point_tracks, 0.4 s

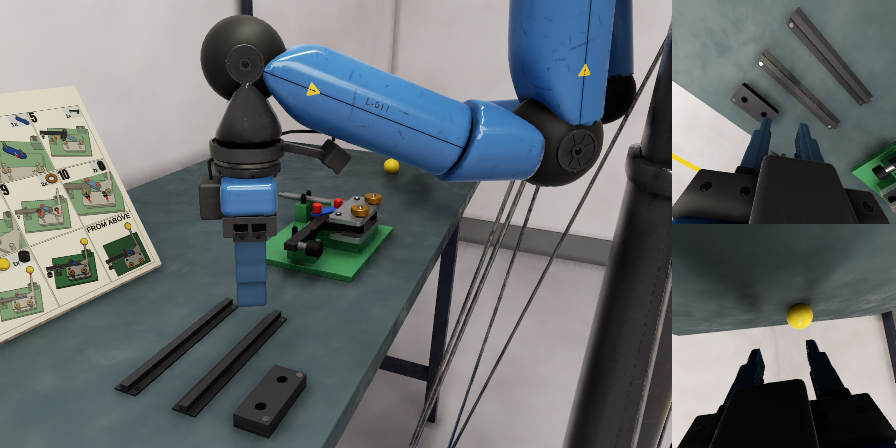R 176 -180 1282, -8 10 99, -100 1 -8, 53. L -88 62 547, -3 93 37, -17 -37 91, 32. Base. Camera 379, 3 -93 -37
0: (419.1, 135.9, 1.163)
1: (422.1, 149.2, 1.285)
2: (392.4, 149.1, 1.279)
10: (247.0, 171.8, 0.503)
11: (250.0, 271.5, 0.571)
12: (250.9, 295.5, 0.524)
base: (0.000, 0.000, 0.000)

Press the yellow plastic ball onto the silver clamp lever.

0: (419.4, 135.9, 1.163)
1: (422.3, 149.1, 1.285)
2: (392.6, 149.0, 1.279)
10: (247.7, 171.7, 0.502)
11: (250.4, 271.3, 0.571)
12: (251.4, 295.3, 0.523)
base: (0.044, -0.026, -0.002)
